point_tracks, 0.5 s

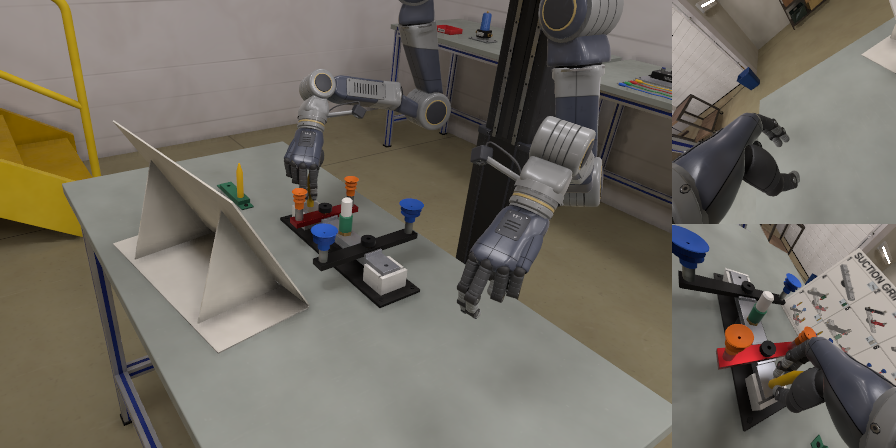R -57 -70 1225, -4 87 49, -19 48 -86, 10, tips 14 31 124, 25 55 125, 7 57 126, -10 43 56, -22 42 51. L 210 105 785, -5 87 50, 68 -34 65, 47, tips 15 -16 124, 23 -78 125, 7 -78 125, -10 -40 66, -22 -39 60. Base. Camera 635, 5 -87 -50
0: (310.5, 141.0, 1.166)
1: (311.2, 188.9, 1.237)
2: (308.1, 194.5, 1.212)
3: (0.014, 0.031, 0.124)
4: (0.025, 0.055, 0.125)
5: (0.007, 0.057, 0.126)
6: (-0.010, 0.043, 0.056)
7: (-0.022, 0.042, 0.051)
10: (498.1, 223.9, 0.725)
11: (493.2, 286.7, 0.806)
12: (469.6, 306.6, 0.763)
13: (0.015, -0.016, 0.124)
14: (0.023, -0.078, 0.125)
15: (0.007, -0.078, 0.125)
16: (-0.010, -0.040, 0.066)
17: (-0.022, -0.039, 0.060)
base: (0.000, 0.000, 0.000)

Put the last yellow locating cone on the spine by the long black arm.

0: (310.5, 140.7, 1.166)
1: (313.0, 186.4, 1.248)
2: (306.4, 196.5, 1.202)
3: (0.015, 0.023, 0.124)
4: (0.024, 0.071, 0.125)
5: (0.007, 0.071, 0.125)
6: (-0.010, 0.040, 0.062)
7: (-0.021, 0.039, 0.056)
10: (498.4, 223.5, 0.725)
11: (493.5, 286.3, 0.807)
12: (469.8, 306.3, 0.763)
17: (-0.021, -0.039, 0.059)
